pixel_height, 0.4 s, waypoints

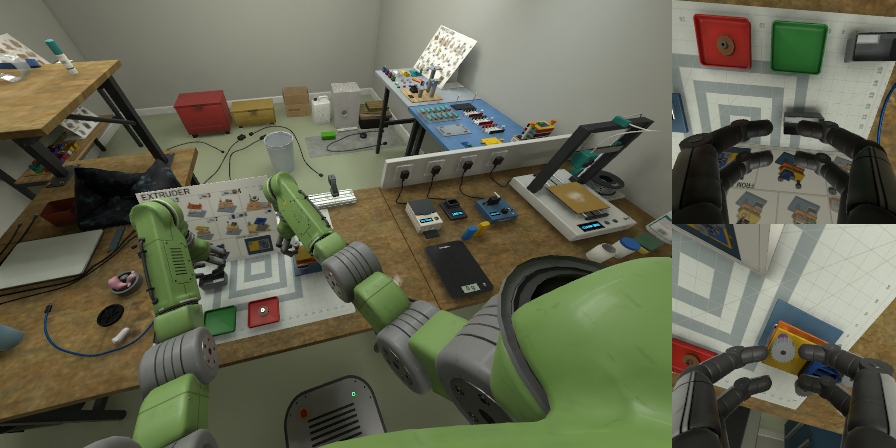R -128 675 444, 8 99 -10, 76 0 65, 28, tips 18 -22 130, 18 22 130, -18 22 130, -18 -21 130. L -387 640 337, 3 100 1, -96 4 -27, 22, tips 18 19 131, 18 -19 131, -18 -19 131, -18 19 131. Base. Camera 784, 0 78 63, 100 0 0

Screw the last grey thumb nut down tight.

R299245108500450500501t500500500i500501500m500500500r500500500 L209269143500500500499i500500500m500500500r500500500 B500500500
